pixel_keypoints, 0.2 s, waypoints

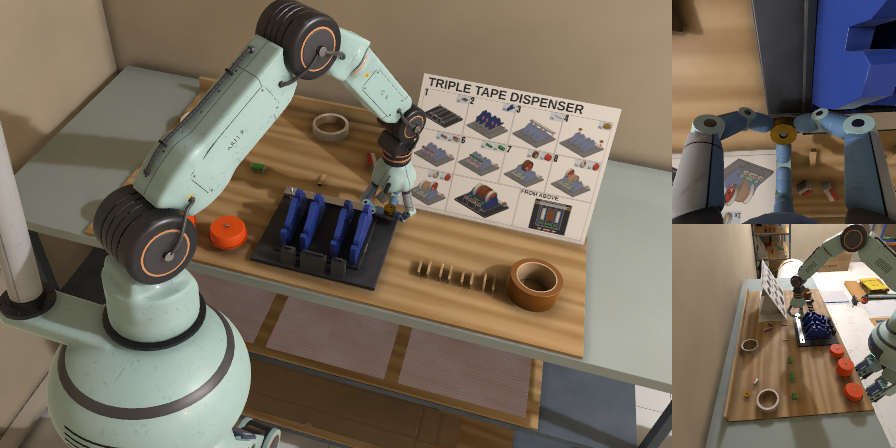R 119 -27 1470, -4 72 69, -64 -55 54, 25, tips 0 -22 133, 18 10 133, -16 9 133. Base. Camera 1035, 3 -72 -69

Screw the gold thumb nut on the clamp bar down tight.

R558418500553487501552475498t500506497i491495495m508496496 B499500500
